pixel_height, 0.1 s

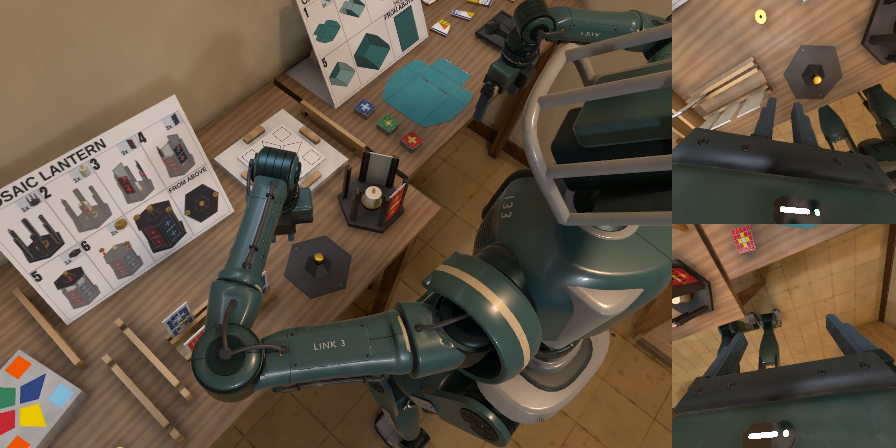R 399 807 804, 0 100 0, 74 0 67, 110. L -52 852 480, 0 100 1, 99 -1 14, 23. Base. Camera 1039, 5 86 51, 100 -6 0

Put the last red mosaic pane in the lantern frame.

R495101233 L266248187500518501500 B500500500
